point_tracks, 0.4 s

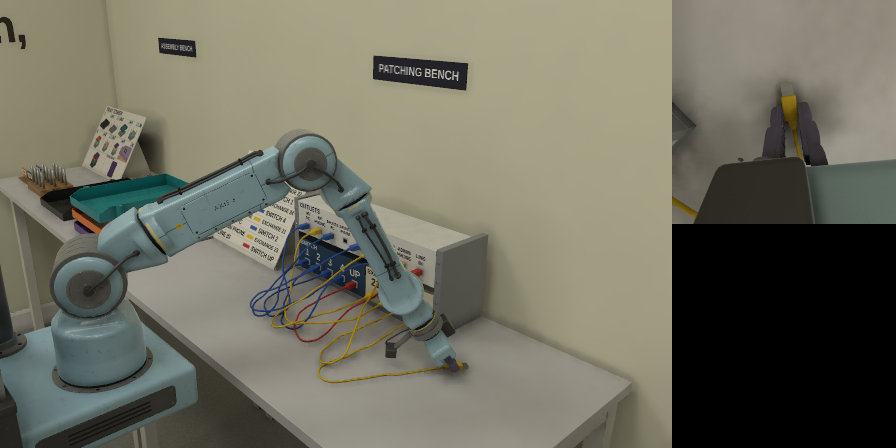R 234 278 1249, 56 76 34, 12 33 -94, 14. Base. Camera 1446, 0 -94 -33
0: (419.7, 317.8, 1.208)
1: (447.2, 354.9, 1.265)
2: (452.1, 363.8, 1.233)
base: (0.000, 0.000, 0.000)

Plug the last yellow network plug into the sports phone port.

0: (414.4, 300.3, 1.193)
1: (442.5, 339.1, 1.248)
2: (446.7, 346.2, 1.222)
